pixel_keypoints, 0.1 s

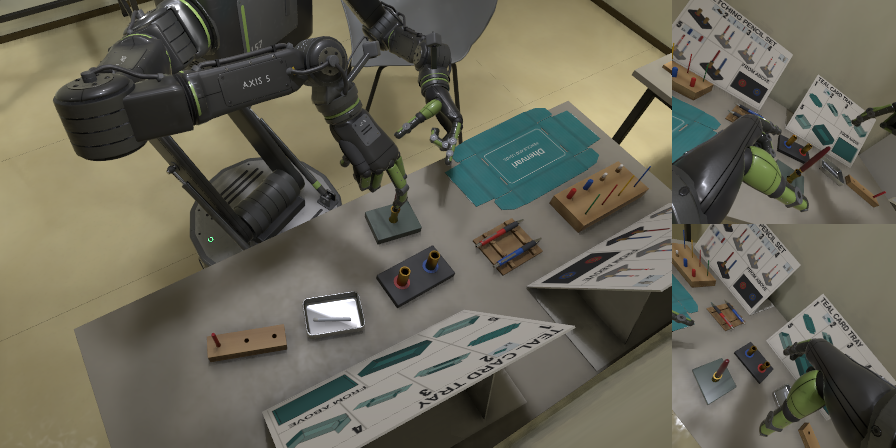R 61 -75 844, -2 54 84, 76 56 -34, 96, tips 15 -13 123, 24 106 124, 6 106 125, -10 40 66, -22 40 59. L 179 -155 1009, -57 81 -16, -81 -51 31, 71, tips 15 12 123, 15 -104 124, 6 -44 74, -10 -40 66, -21 -39 59. Base. Camera 1640, 3 -54 -84

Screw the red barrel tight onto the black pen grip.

R531367489500414490553469490t500500500i500500500m500500500r500500500l500500500 L621304496572356495609385497t500499500i500499500m500500499r500500499l500500500 B500500500
